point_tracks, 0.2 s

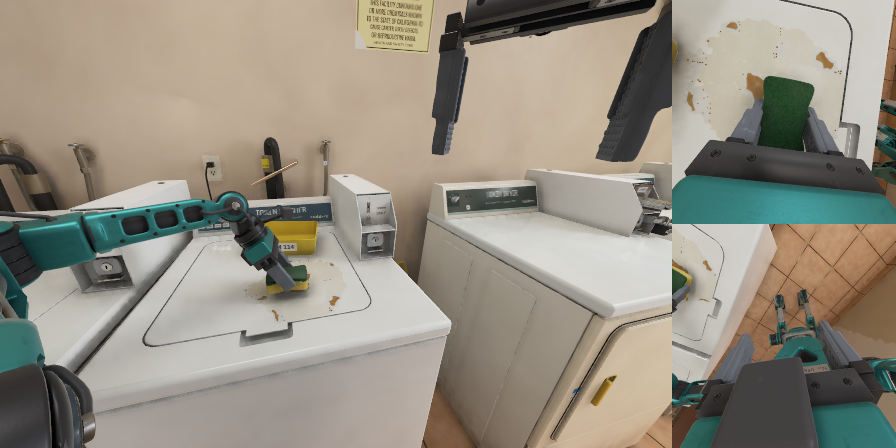R 138 -63 170, 0 93 36, 83 20 -52, 94. L -117 127 544, 49 77 41, 21 35 -91, 55. Camera 1270, 0 -93 -36
0: (579.0, -87.4, 0.126)
1: (436.4, 138.9, 0.199)
2: (630.4, 140.2, 0.140)
10: (255.7, 238.4, 0.495)
11: (287.1, 284.4, 0.510)
12: (286.8, 266.9, 0.578)

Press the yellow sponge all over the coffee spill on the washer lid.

0: (580.1, -87.7, 0.126)
1: (436.9, 138.9, 0.199)
2: (631.2, 140.3, 0.140)
10: (276.2, 242.2, 0.475)
11: (308.3, 289.7, 0.490)
12: (305.5, 271.4, 0.557)
